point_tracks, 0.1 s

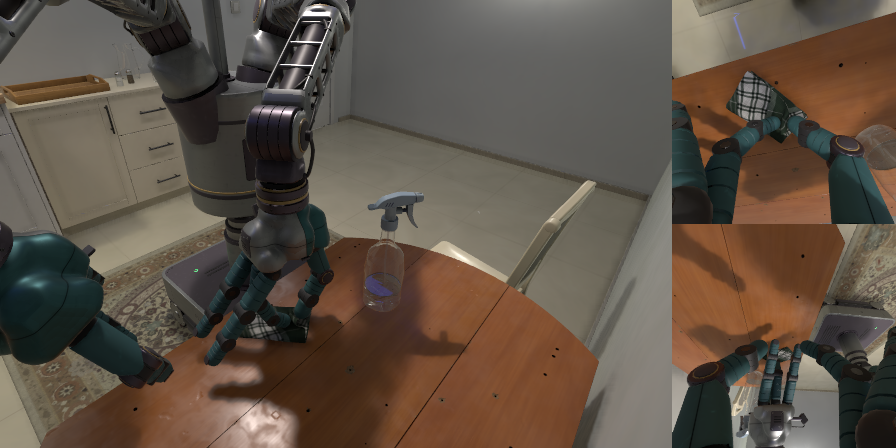R -273 175 523, 25 60 76, -81 -31 50, 55, tips 0 -43 232, 37 164 207, 0 41 235, -37 161 210. L -84 168 733, 0 87 50, 82 -29 49, 12, tips 0 21 232, 37 -160 210, 0 -19 235, -37 -164 207. Camera 1354, 2 -85 -53
0: (68.0, 314.3, 0.431)
1: (151.7, 364.3, 0.504)
2: (121.8, 338.1, 0.542)
3: (0.000, -0.043, 0.232)
4: (0.037, 0.164, 0.207)
5: (0.000, 0.041, 0.235)
6: (-0.037, 0.161, 0.210)
10: (287.1, 259.3, 0.672)
11: (298.4, 307.0, 0.740)
12: (283.9, 313.6, 0.725)
13: (0.000, 0.021, 0.232)
14: (0.037, -0.160, 0.210)
15: (0.000, -0.019, 0.235)
16: (-0.037, -0.164, 0.207)

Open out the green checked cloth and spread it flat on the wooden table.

0: (67.7, 314.5, 0.431)
1: (151.5, 364.4, 0.504)
2: (121.6, 338.2, 0.542)
6: (-0.037, 0.165, 0.205)
10: (287.0, 260.3, 0.674)
11: (296.0, 308.8, 0.739)
12: (285.8, 313.5, 0.728)
13: (0.000, 0.016, 0.232)
14: (0.037, -0.165, 0.206)
15: (0.000, -0.013, 0.235)
